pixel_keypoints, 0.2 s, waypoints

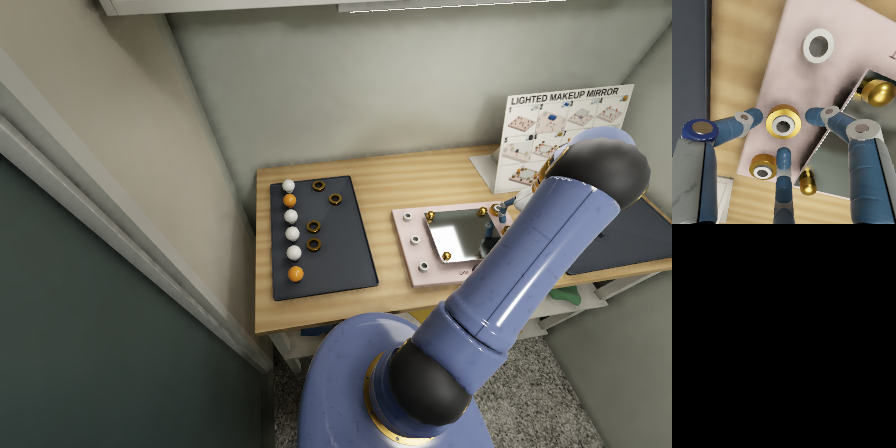R 506 12 810, 0 60 80, -100 -5 4, 52, tips 0 -34 146, 30 17 146, -30 17 147. Base. Camera 707, 0 -60 -80

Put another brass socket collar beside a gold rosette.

R661450452653497458629495458t500500500i500500500m500500500 B500500500
